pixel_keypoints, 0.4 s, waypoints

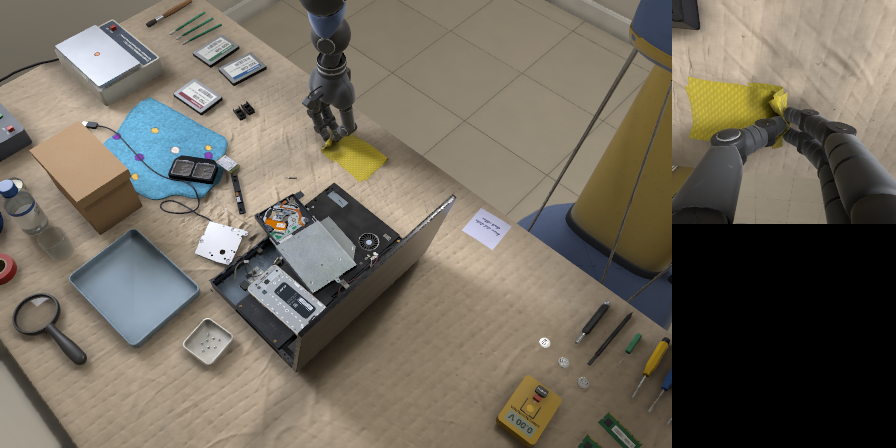R -5 -209 1322, 2 57 82, -72 -56 40, 0, tips 0 -9 177, 15 9 179, -15 9 179. Camera 1009, 0 -55 -83

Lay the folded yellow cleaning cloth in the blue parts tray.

R498296487503360487495352489t500511495i500489496m500492496
